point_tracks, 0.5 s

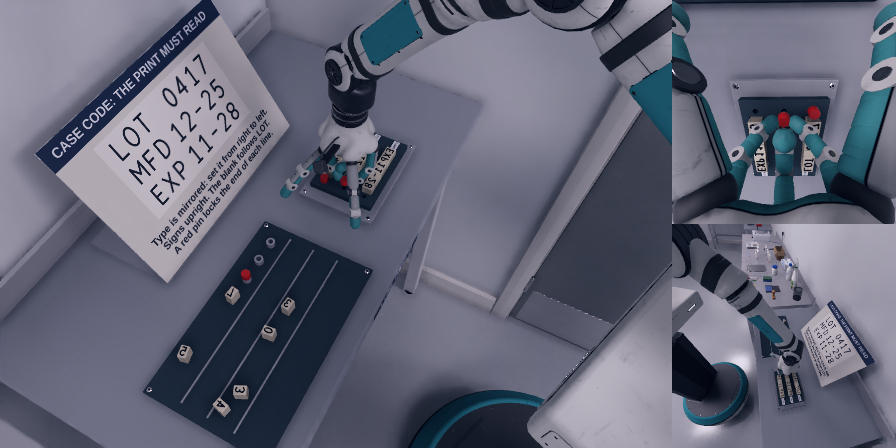R 16 -85 1014, -4 61 79, -14 -79 60, 86, tips 0 -119 127, 112 -36 129, 8 11 148, 13 -17 94, -13 -6 147. Base. Camera 849, 0 -55 -83
0: (347.4, 128.7, 0.919)
1: (347.8, 198.8, 0.982)
2: (339.3, 156.6, 1.046)
3: (0.000, -0.119, 0.127)
4: (0.112, -0.036, 0.129)
5: (0.008, 0.011, 0.148)
6: (0.013, -0.017, 0.094)
7: (-0.013, -0.006, 0.147)
base: (0.000, 0.000, 0.000)

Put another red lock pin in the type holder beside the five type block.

0: (346.7, 132.2, 0.927)
1: (346.5, 198.3, 0.994)
2: (339.3, 162.3, 1.049)
4: (0.112, -0.037, 0.129)
5: (-0.003, 0.000, 0.139)
7: (0.000, 0.002, 0.139)
